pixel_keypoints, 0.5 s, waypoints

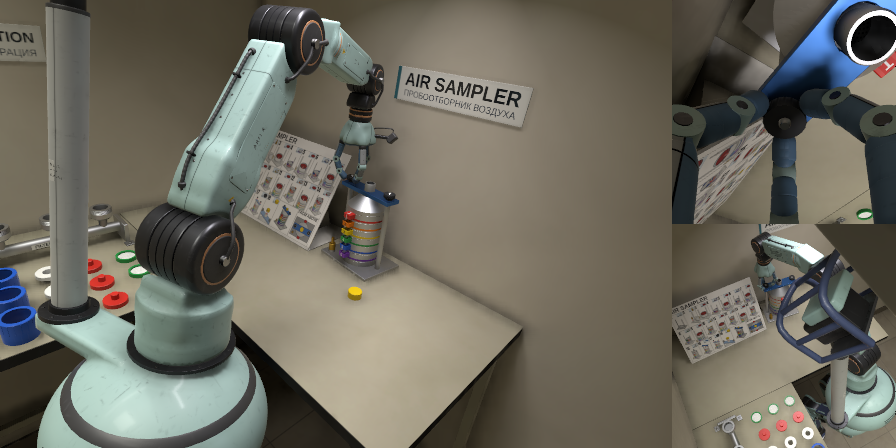R 46 -133 1094, -10 89 44, -65 27 -71, 27, tips 0 -20 147, 18 10 147, -20 11 148. Base. Camera 586, 10 -89 -43

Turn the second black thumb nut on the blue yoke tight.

R521361500520425493512427508t500521489i477487485m526485484 B500500500
